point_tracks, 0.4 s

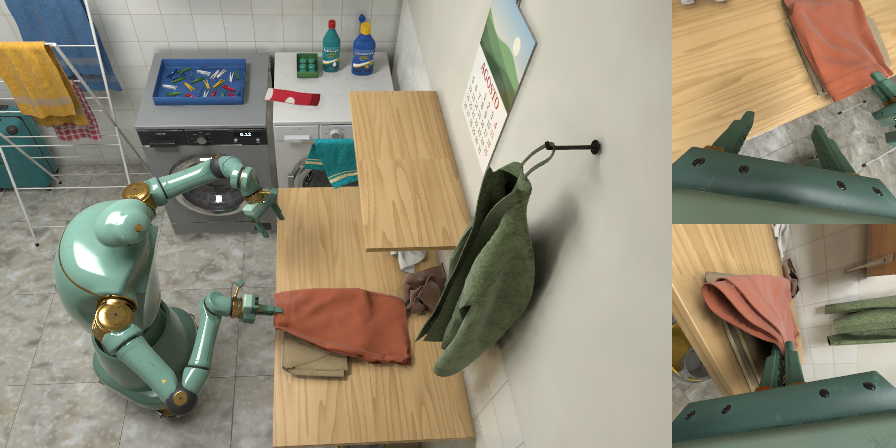R -189 287 1662, 95 13 27, 29 -59 -76, 5. L -217 6 1744, 40 74 54, -52 67 -53, 80. Base. Camera 2450, 3 -60 -80
0: (240.7, 307.2, 1.630)
1: (276.6, 312.0, 1.672)
2: (278.1, 308.6, 1.653)
10: (255.2, 197.9, 1.680)
11: (263.3, 234.5, 1.718)
12: (280.5, 215.0, 1.771)
base: (0.000, 0.000, 0.000)

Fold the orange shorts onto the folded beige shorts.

0: (234.4, 300.1, 1.577)
1: (269.0, 308.3, 1.634)
2: (271.5, 305.5, 1.620)
10: (255.0, 197.8, 1.679)
11: (263.2, 234.4, 1.718)
12: (280.3, 214.9, 1.771)
